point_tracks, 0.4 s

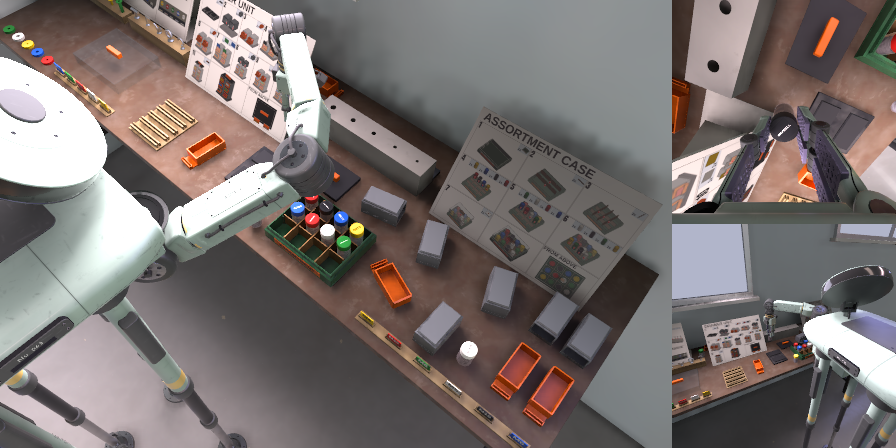R -104 -290 1398, 0 55 83, -32 79 -53, 32. Base. Camera 1143, 0 -56 -83
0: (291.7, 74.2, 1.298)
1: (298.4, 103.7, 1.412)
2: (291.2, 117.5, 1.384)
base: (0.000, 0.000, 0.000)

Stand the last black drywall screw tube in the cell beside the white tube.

0: (294.1, 81.8, 1.250)
1: (299.9, 112.4, 1.362)
2: (294.4, 125.5, 1.337)
